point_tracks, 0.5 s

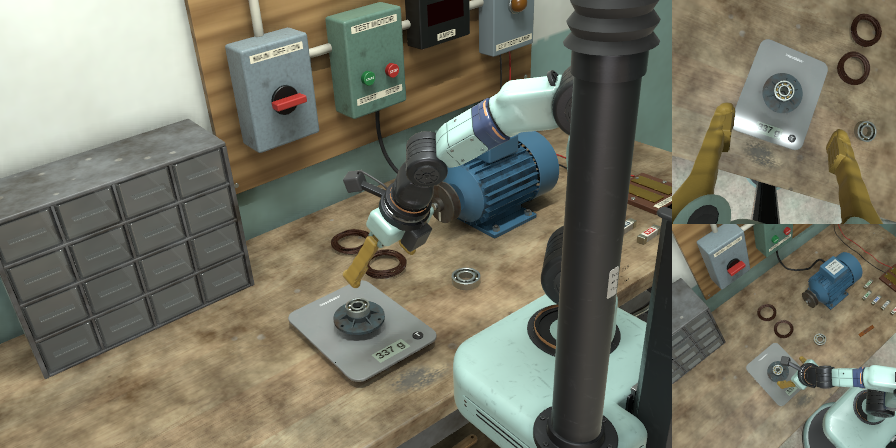R 67 54 1044, -20 60 77, 76 -40 51, 100. Camera 758, -11 -86 -50
0: (402.4, 209.6, 0.952)
1: (350.2, 276.8, 1.014)
2: (408.3, 242.5, 1.075)

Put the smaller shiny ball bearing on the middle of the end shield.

done
